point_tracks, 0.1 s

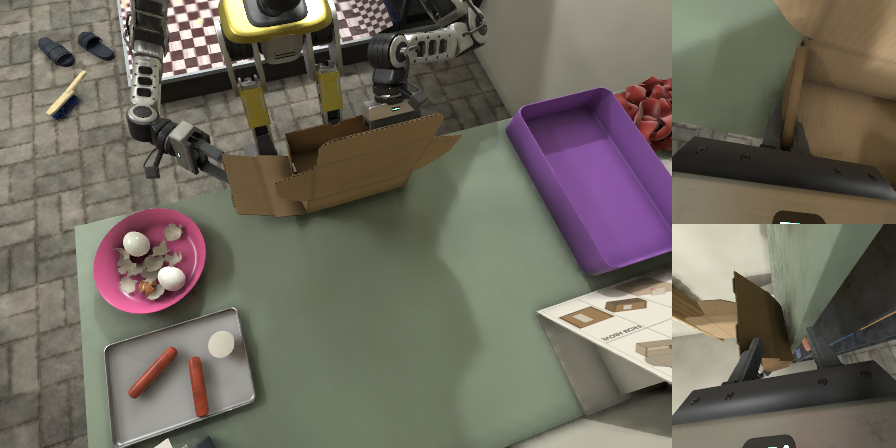R -227 -113 750, 87 49 0, -22 39 89, 60. L 128 -156 780, 14 81 57, -95 28 -15, 9. Base. Camera 1498, 4 -35 -94
0: (179.6, 142.7, 0.750)
1: (227.8, 159.7, 0.714)
2: (229.7, 179.4, 0.786)
10: (389.6, 98.2, 0.711)
11: (386.6, 154.5, 0.777)
12: (398.6, 151.2, 0.782)
base: (0.000, 0.000, 0.000)

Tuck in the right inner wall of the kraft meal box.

0: (181.1, 135.3, 0.716)
1: (235.1, 153.9, 0.692)
2: (232.2, 175.4, 0.761)
10: (388.7, 99.1, 0.714)
11: (387.6, 154.7, 0.781)
12: (395.9, 152.5, 0.784)
